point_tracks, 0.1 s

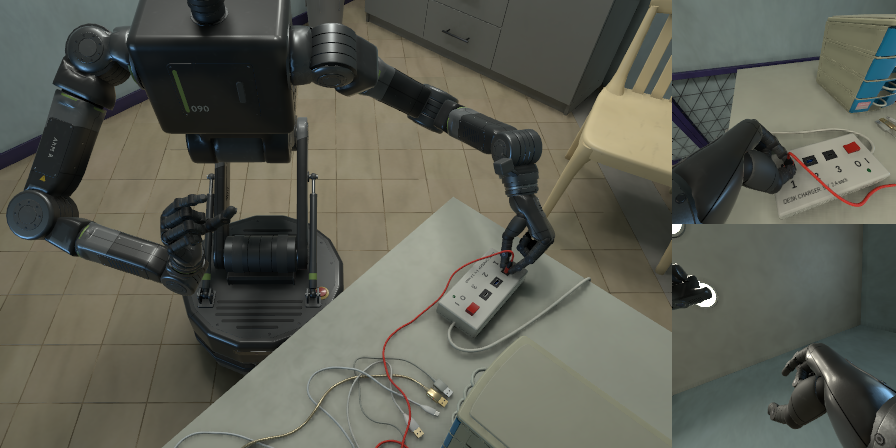R -191 -28 795, 81 -39 -45, -57 -29 -77, 28, tips 15 17 125, 15 77 125, 6 44 74, -10 40 66, -22 39 59. L 334 79 961, -38 85 36, -74 -51 43, 0, tips 17 -37 124, 17 -53 125, 6 -45 63, -10 -43 56, -22 -42 50. Camera 826, 0 -65 -76
0: (163.9, 234.0, 0.849)
1: (224.9, 210.0, 0.813)
2: (201.8, 200.4, 0.776)
3: (0.015, 0.017, 0.125)
4: (0.015, 0.077, 0.125)
5: (0.006, 0.044, 0.074)
6: (-0.010, 0.040, 0.066)
7: (-0.022, 0.039, 0.059)
10: (543.5, 210.6, 0.917)
11: (505.4, 261.8, 0.965)
12: (514.7, 267.6, 0.957)
13: (0.017, -0.037, 0.124)
14: (0.017, -0.053, 0.125)
15: (0.006, -0.045, 0.063)
16: (-0.010, -0.043, 0.056)
17: (-0.022, -0.042, 0.050)

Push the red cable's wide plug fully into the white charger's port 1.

0: (164.7, 234.7, 0.848)
1: (225.8, 210.7, 0.813)
2: (202.7, 201.0, 0.775)
6: (-0.010, 0.041, 0.065)
7: (-0.021, 0.039, 0.059)
10: (543.2, 211.2, 0.917)
11: (504.8, 262.0, 0.966)
12: (514.1, 267.8, 0.957)
13: (0.019, -0.065, 0.111)
14: (0.022, -0.025, 0.109)
17: (-0.021, -0.041, 0.051)
